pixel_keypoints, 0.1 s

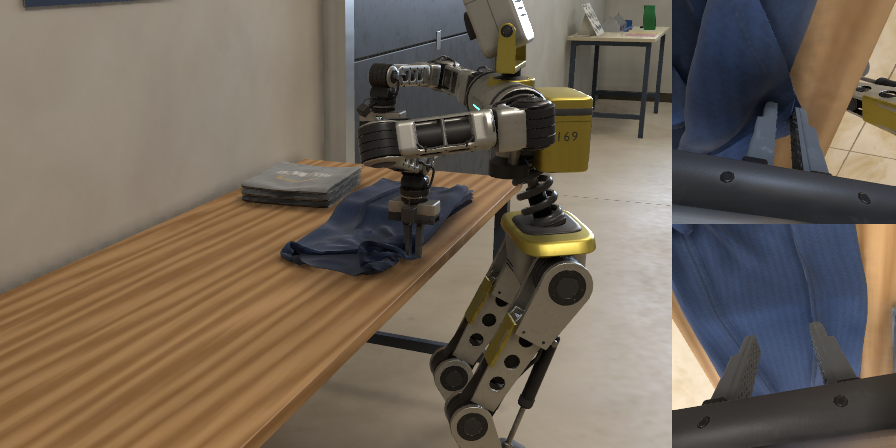R 120 -174 2226, 1 96 29, -91 -12 41, 48. L 182 61 2012, 1 96 29, 90 12 -41, 14. Base. Camera 1457, -1 -96 -29

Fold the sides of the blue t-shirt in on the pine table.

L576465500581539501570537499 B500500500
